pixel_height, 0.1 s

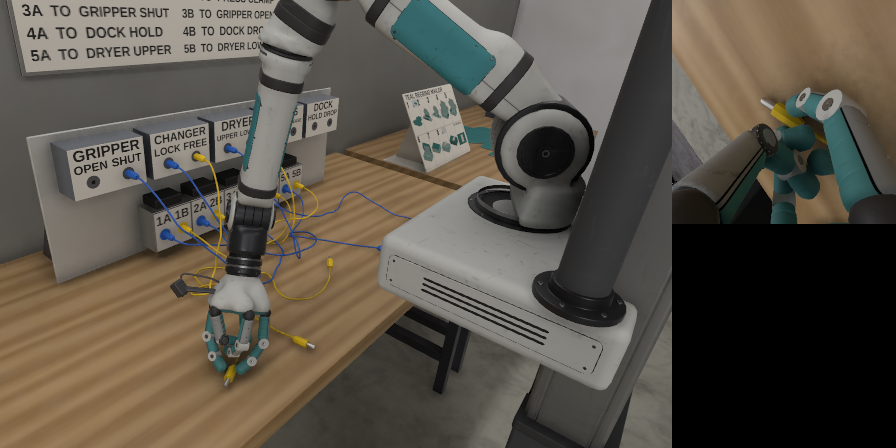R -125 571 592, -4 86 -50, 65 40 64, 32, tips 0 29 99, 16 -5 147, 16 22 108, -10 13 147, 15 4 119. Base. Camera 593, 4 45 89, 100 -9 0

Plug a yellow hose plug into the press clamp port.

R230367015500500500499t500499501i500500500m500500500r500500500l501501498 B500500500
